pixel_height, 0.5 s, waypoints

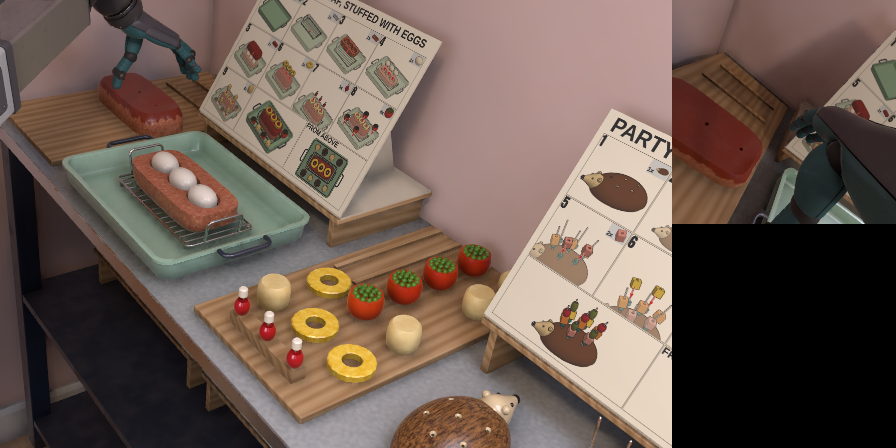R -252 602 1418, 0 100 0, 79 0 61, 93, tips 15 -20 116, 21 113 113, 4 115 117, -12 115 113, -28 111 92. Base. Camera 731, 6 52 85, 99 -12 0

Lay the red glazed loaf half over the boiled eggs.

R141068108501500500500t500500500i500501499m500500500r500500500l500500500 B500500500
